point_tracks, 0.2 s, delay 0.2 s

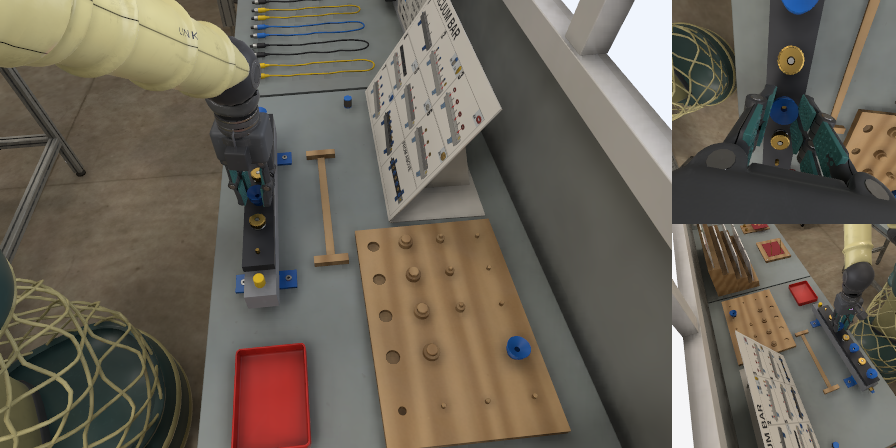R -139 -61 751, 2 60 80, 100 6 -6, 30. Camera 668, -3 -60 -80
0: (241.6, 134.9, 0.655)
1: (240.4, 186.9, 0.753)
2: (268.9, 188.4, 0.750)

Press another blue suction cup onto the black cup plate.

0: (240.1, 133.9, 0.654)
1: (235.0, 186.3, 0.752)
2: (272.7, 188.0, 0.747)
